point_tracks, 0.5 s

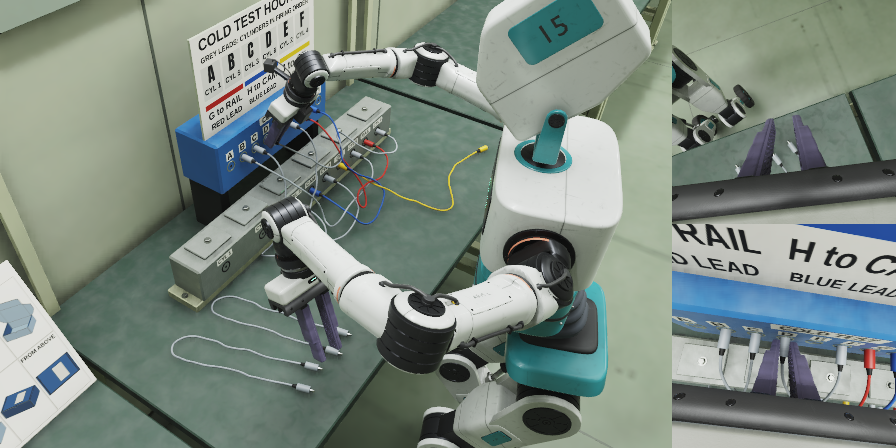R -153 -206 1516, -39 47 79, 56 -56 61, 14. L -17 217 1095, 24 87 43, -72 46 -52, 27. Base. Camera 1103, 1 -73 -68
0: (288.6, 108.3, 1.421)
1: (267.7, 141.8, 1.506)
2: (276.3, 135.2, 1.526)
10: (307.5, 290.6, 1.043)
11: (315.6, 354.3, 1.083)
12: (335.2, 339.1, 1.107)
base: (0.000, 0.000, 0.000)

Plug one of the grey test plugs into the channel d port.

0: (289.9, 108.8, 1.419)
1: (267.2, 143.6, 1.500)
2: (279.1, 134.5, 1.529)
10: (307.6, 290.6, 1.043)
11: (315.7, 354.3, 1.083)
12: (335.3, 339.0, 1.107)
